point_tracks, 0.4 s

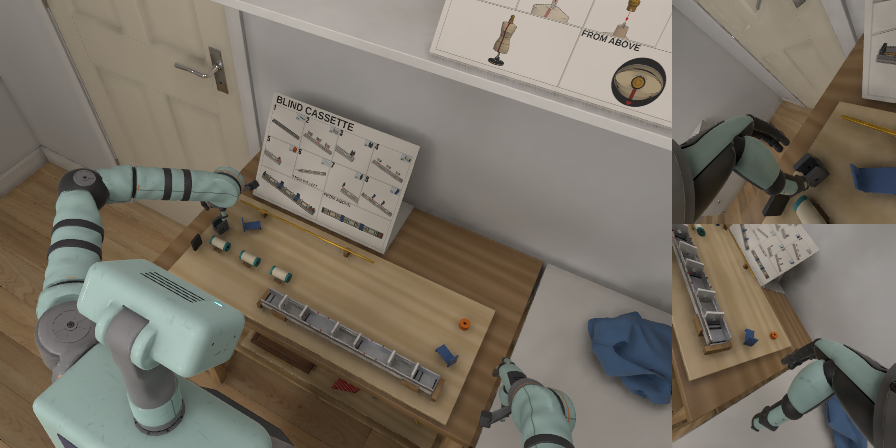R 314 323 1003, 0 63 78, 9 -78 62, 74, tips 13 -4 104, 17 81 107, 3 83 105. L -310 -33 1362, 0 63 78, 71 55 -44, 46, tips 13 -10 105, 18 -68 106, 4 -69 105. Base. Camera 1128, 0 -62 -78
0: (516.0, 366.3, 0.910)
1: (502.0, 417.0, 0.974)
2: (496.8, 369.1, 1.033)
3: (0.013, -0.004, 0.104)
4: (0.017, 0.081, 0.107)
5: (0.003, 0.083, 0.105)
10: (206.7, 178.4, 1.269)
11: (223.4, 217.3, 1.348)
12: (207.8, 203.7, 1.377)
13: (0.013, -0.010, 0.105)
14: (0.018, -0.068, 0.106)
15: (0.004, -0.069, 0.105)
base: (0.000, 0.000, 0.000)

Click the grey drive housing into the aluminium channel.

0: (516.1, 366.2, 0.910)
1: (502.1, 417.1, 0.974)
2: (496.9, 369.0, 1.033)
3: (0.013, -0.005, 0.104)
4: (0.018, 0.084, 0.105)
10: (207.8, 180.1, 1.273)
11: (224.2, 218.9, 1.352)
12: (208.7, 205.1, 1.381)
